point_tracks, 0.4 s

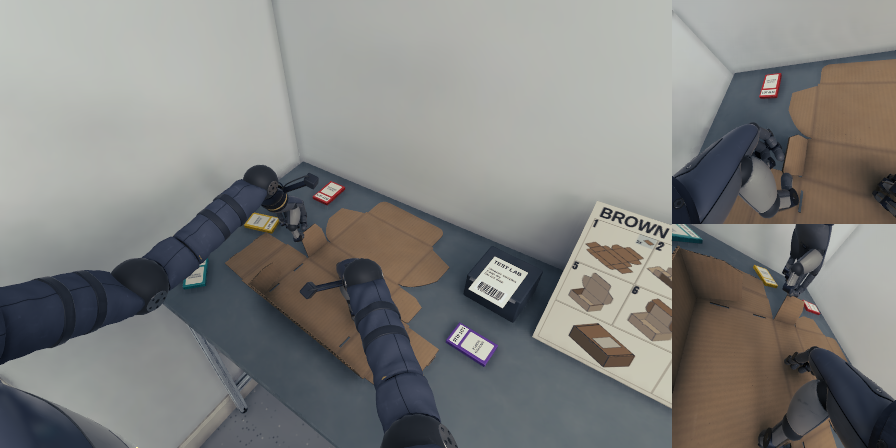R 32 164 966, 9 69 71, -19 -69 70, 96, tips 16 -10 122, 21 106 124, 4 107 125, -13 107 122, -28 104 102. L -82 29 1049, 25 86 44, -11 47 -87, 10, tips 17 -27 106, 19 -59 103, 7 -44 74, -10 -40 66, -22 -39 59. Base. Camera 1655, -9 -71 -69
0: (345.0, 261.4, 0.880)
1: (354.4, 315.6, 0.925)
2: (343.5, 274.6, 1.006)
3: (0.016, -0.010, 0.122)
4: (0.021, 0.106, 0.124)
5: (0.004, 0.107, 0.125)
6: (-0.013, 0.107, 0.122)
7: (-0.028, 0.104, 0.102)
10: (287.6, 191.7, 0.996)
11: (301.1, 237.8, 1.036)
12: (303.2, 231.8, 1.062)
13: (0.017, -0.027, 0.106)
14: (0.019, -0.059, 0.103)
15: (0.007, -0.044, 0.074)
16: (-0.010, -0.040, 0.066)
17: (-0.022, -0.039, 0.059)
base: (0.000, 0.000, 0.000)

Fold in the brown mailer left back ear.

0: (345.5, 268.4, 0.892)
1: (354.8, 322.5, 0.934)
2: (343.8, 282.2, 1.017)
3: (0.018, -0.008, 0.122)
5: (0.006, 0.103, 0.126)
10: (310.6, 205.3, 0.962)
11: (316.1, 250.6, 1.017)
12: (317.4, 242.0, 1.044)
14: (0.017, -0.067, 0.109)
15: (0.007, -0.044, 0.073)
16: (-0.009, -0.040, 0.065)
17: (-0.021, -0.039, 0.059)
